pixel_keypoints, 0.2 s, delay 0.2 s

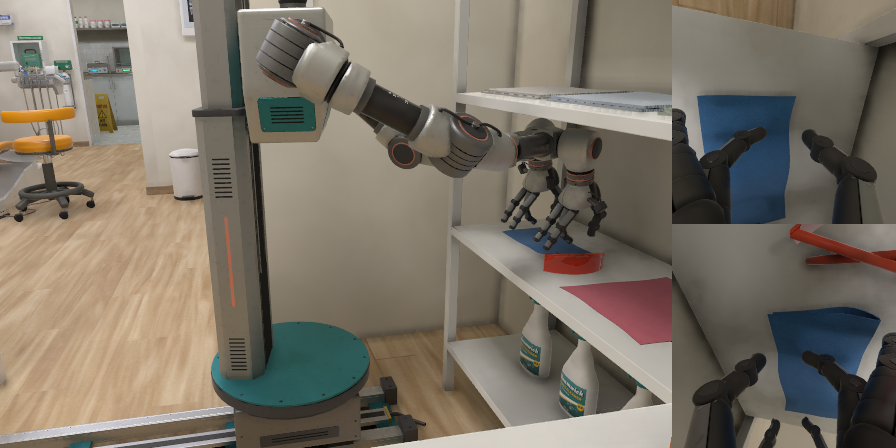R 601 25 1335, 21 86 47, -95 28 -10, 40, tips 0 -30 145, 23 103 129, 0 28 147, -23 101 130. L 570 -23 1491, 21 87 43, 95 -28 10, 40, tips 0 30 145, 23 -102 129, 0 -28 146, -23 -102 129. Base. Camera 477, -3 -96 -29

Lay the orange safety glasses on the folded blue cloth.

R719440485743485487720508491t500500500i500499500m500501500r500502499 L682419487706461488686481492t500500500i500500500m500499500r500500500 B500500500
